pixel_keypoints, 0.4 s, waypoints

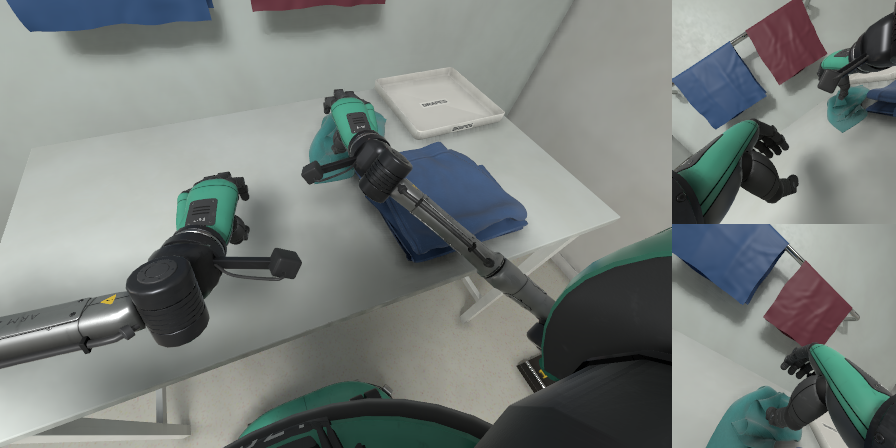R -6 -193 594, -24 -12 96, -14 -98 -16, 60, tips 15 10 125, 21 85 125, 4 85 125, -13 85 122, -28 87 109. L -149 -17 466, -1 10 100, 14 99 -10, 39, tips 15 -21 124, 21 -75 125, 4 -76 125, -12 -78 122, -27 -80 110. Base. Head -20 49. Camera 508, 4 -58 -81

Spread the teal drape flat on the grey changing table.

R502340720499380682497333688t500500500i500500500m500500499r500501500l500501501 L357429562384519499394467546t500504500i500498500m500499501r500500500l500500500 B500500500
